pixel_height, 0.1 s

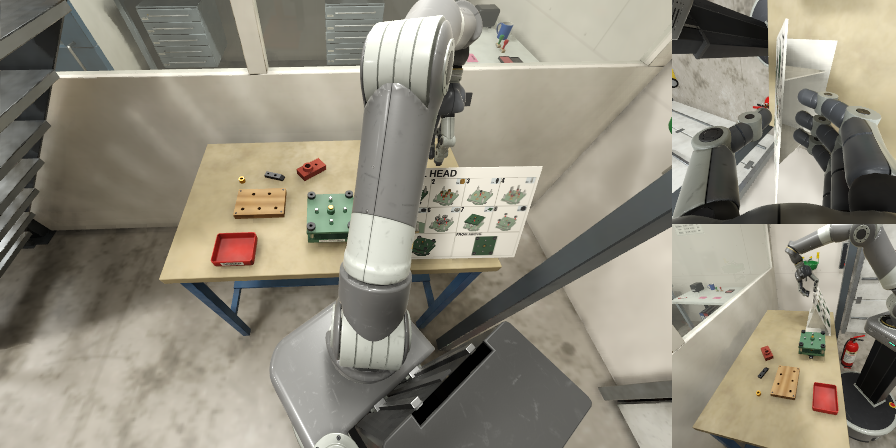R 274 497 583, 1 91 -42, -3 42 91, 30, tips 0 -28 176, 30 26 178, 0 25 177, -30 25 177. Base. Head -36 55. Camera 795, 0 82 57, 100 0 0

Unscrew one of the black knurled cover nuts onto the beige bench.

R435151304500500500501t500500500i500500500m500500500r500499500 B500500500
